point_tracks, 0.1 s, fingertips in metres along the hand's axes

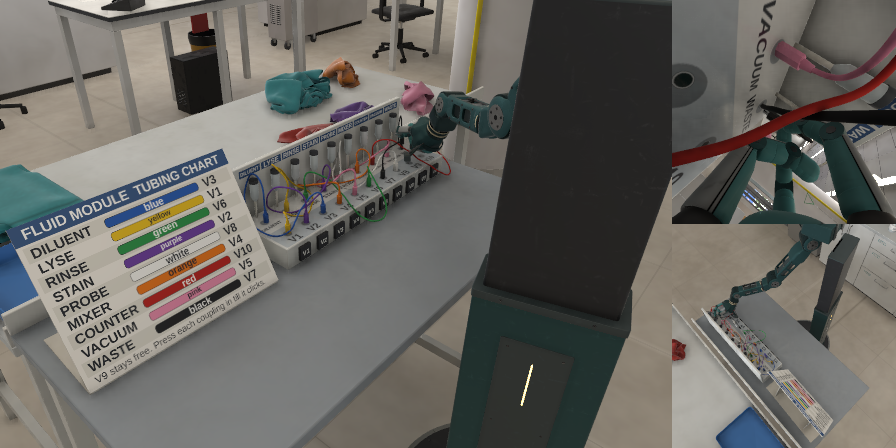R 197 -253 1597, -44 -11 89, -17 -96 -20, 12, tips 0 26 103, 7 4 149, -7 4 149. Base. Camera 1625, 0 -84 -54
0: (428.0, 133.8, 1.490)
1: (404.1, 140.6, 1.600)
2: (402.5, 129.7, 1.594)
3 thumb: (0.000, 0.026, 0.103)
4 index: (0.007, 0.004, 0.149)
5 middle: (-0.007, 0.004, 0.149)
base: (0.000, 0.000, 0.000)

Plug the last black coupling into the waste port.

0: (427.9, 135.4, 1.482)
1: (403.3, 140.0, 1.590)
2: (402.3, 133.0, 1.586)
3 thumb: (0.000, 0.026, 0.102)
4 index: (-0.003, -0.001, 0.143)
5 middle: (0.003, -0.001, 0.142)
